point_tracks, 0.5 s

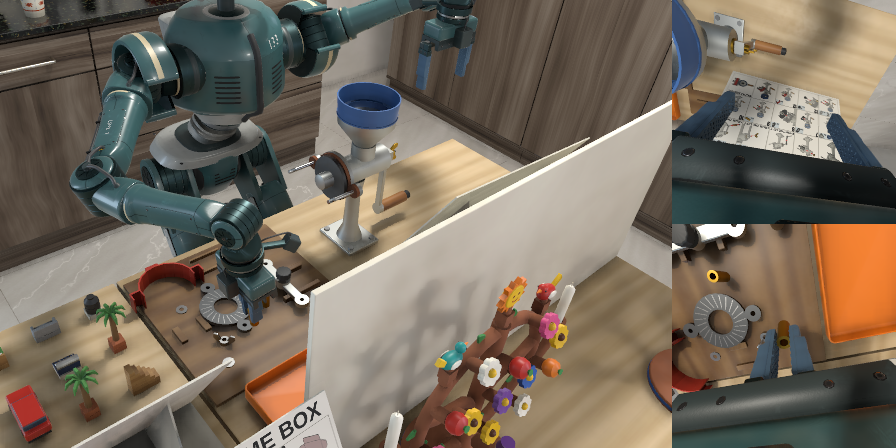R -145 151 1062, 2 73 69, 63 53 -57, 14. L 220 -309 1277, -7 78 62, 77 -35 54, 110. Base. Camera 1682, 7 -78 -62
0: (243.0, 263.0, 0.979)
1: (246.0, 304.1, 1.071)
2: (256.8, 316.0, 1.052)
10: (451.2, 18.4, 1.203)
11: (460.8, 68.4, 1.312)
12: (418.9, 82.4, 1.242)
base: (0.000, 0.000, 0.000)

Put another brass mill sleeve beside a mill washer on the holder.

0: (247.6, 295.6, 1.020)
1: (243.4, 337.9, 1.102)
2: (252.6, 348.4, 1.085)
